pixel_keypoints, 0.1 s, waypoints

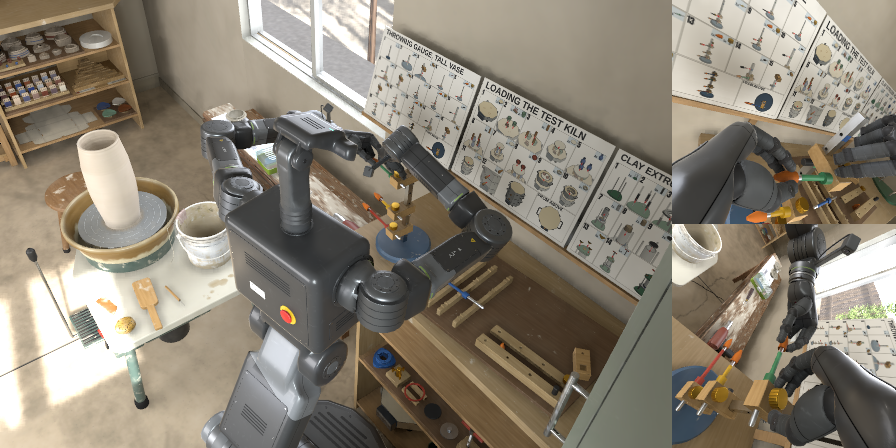R 178 -146 1656, 41 52 75, -46 -59 66, 24, tips 15 28 124, 24 68 125, 7 66 125, -10 41 58, -22 41 52. L 117 -189 1747, 49 79 -37, -86 35 -38, 8, tips 15 -35 125, 23 -58 125, 6 -59 126, -10 -43 56, -22 -42 51. Base. Camera 1315, 0 -74 -67

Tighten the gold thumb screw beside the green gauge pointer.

R557389488571425503554417496t500500500i500501500m500501500r500500500l500500499 L518359500535405501541403499t500491498i499504499m500506497r500500500l500500500 B500500500
